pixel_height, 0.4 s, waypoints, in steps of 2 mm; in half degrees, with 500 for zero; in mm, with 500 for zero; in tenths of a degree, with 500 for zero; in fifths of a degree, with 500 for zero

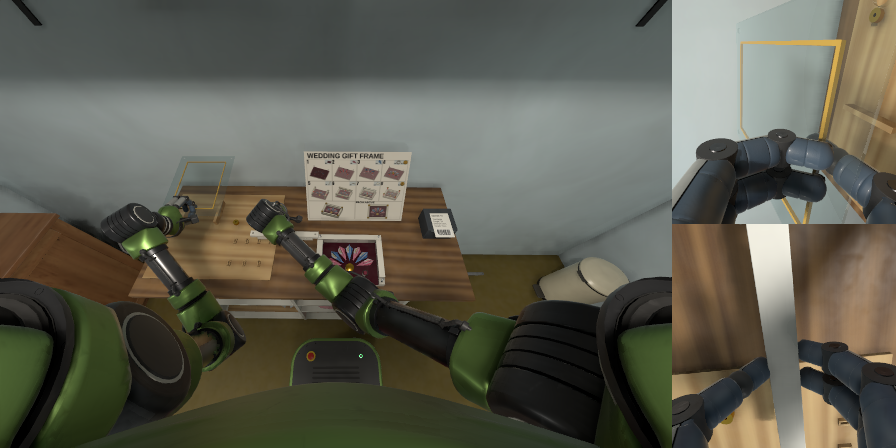R -198 740 422, 0 100 0, -4 0 -100, 17, tips 0 -17 145, 12 17 146, -12 17 146. L -486 593 461, -1 38 93, 0 93 -38, 0, tips 0 24 145, 12 19 116, -12 19 116. Base. Head 0 57. Camera 1654, 0 85 53, 100 0 0

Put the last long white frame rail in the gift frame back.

R283233457500500500485t500512495i500489496m500489496 L189200531501500500501t500475489i500505499m500505499 B499501500 E500500
